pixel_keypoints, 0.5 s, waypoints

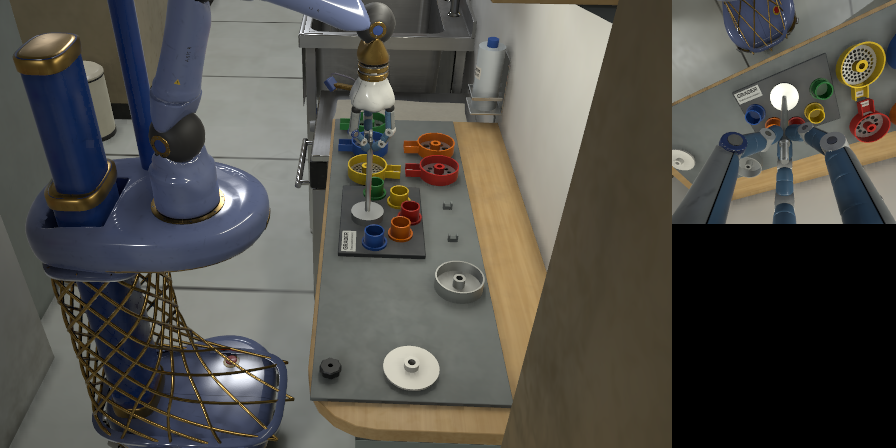R 70 -166 1339, 0 80 60, 82 -34 46, 5, tips 0 -10 146, 10 5 146, -9 6 146. Base. Camera 1742, 0 -80 -60

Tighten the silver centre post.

R535299500524374511542382489t500524484i471485477m528480476 B500500500
